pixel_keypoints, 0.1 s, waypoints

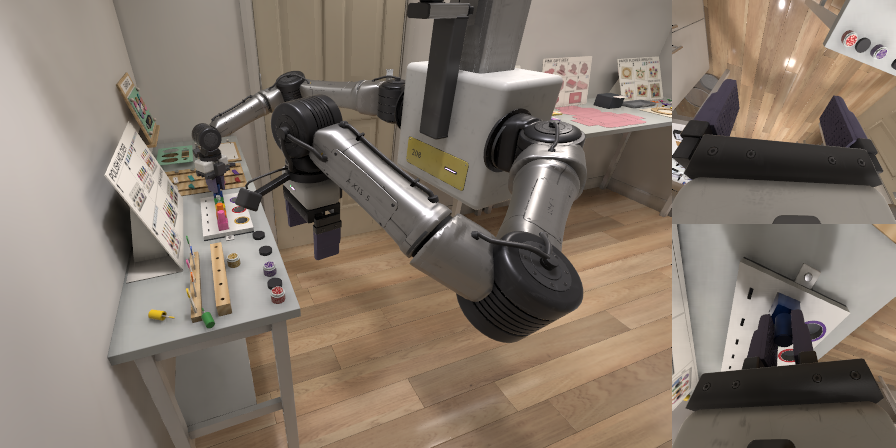R -406 -127 1201, 0 84 54, 57 -44 69, 19. L -39 14 570, 0 84 53, -47 -47 74, 94. Base. Camera 601, 0 -85 -53

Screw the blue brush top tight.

R374393500377445504384441496 L472407500461487500491539500
